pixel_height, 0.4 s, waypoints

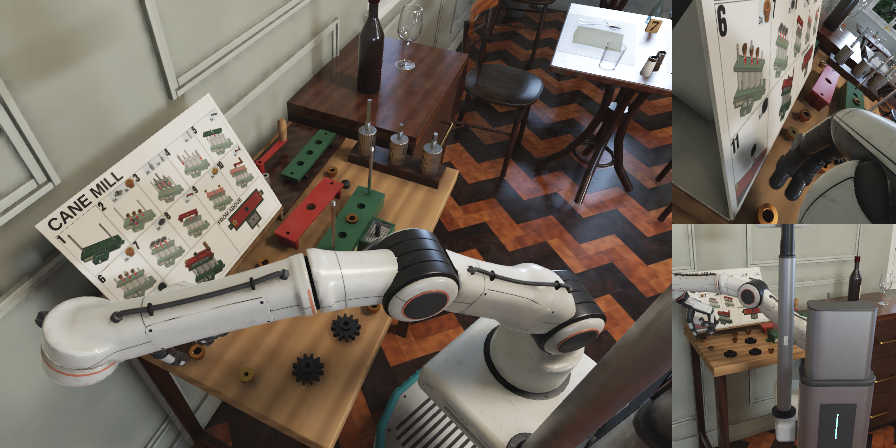R -259 738 403, 1 100 2, 42 -2 91, 40, tips 21 35 177, 34 97 178, 9 97 178, -14 57 93, -30 55 85. Camera 792, 0 73 69, 100 0 0

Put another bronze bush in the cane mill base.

R195349024t500499500i500500500m500500500r501500500l500500500
